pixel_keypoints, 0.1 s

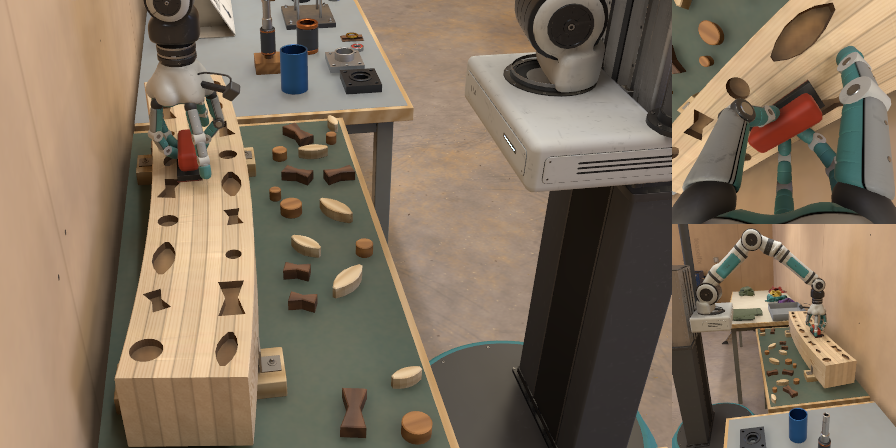R -245 -128 1344, -1 83 55, -99 8 -13, 30, tips 0 -22 146, 90 -29 145, 14 19 146, -13 20 145, -90 -29 145. Base. Camera 826, 0 -83 -56

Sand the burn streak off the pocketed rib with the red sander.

R346268530362366528341368530t500524485i500500500m493479489r505479490l500500500 B500500500
